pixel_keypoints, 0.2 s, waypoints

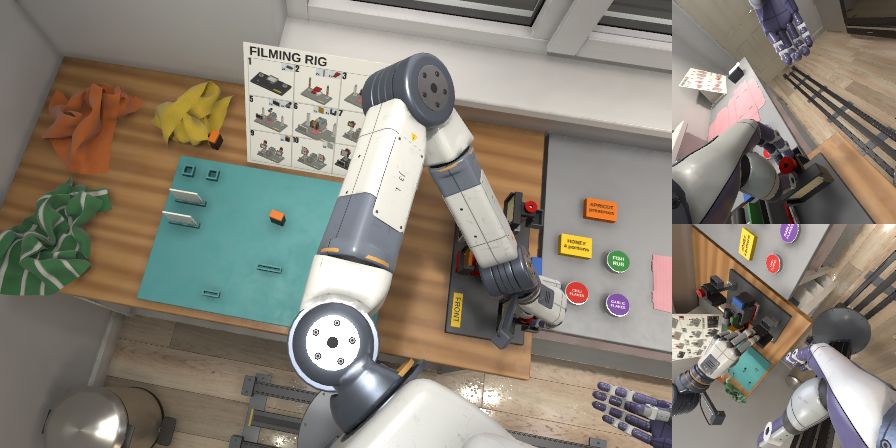R 457 281 812, -94 -33 7, 5 8 100, 96, tips 15 -12 123, 21 106 124, 4 106 125, -13 107 122, -28 104 102. L 364 175 970, -1 30 95, -96 -26 8, 16, tips 17 -31 124, 24 -63 125, 6 -61 126, -10 -40 60, -21 -40 54. Base. Camera 1139, 0 -31 -95

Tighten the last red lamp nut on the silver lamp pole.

R853799501803776500766747500 L715619499685629500694639499t500481493i499509497m500509496r500499497l500499498 B500501500
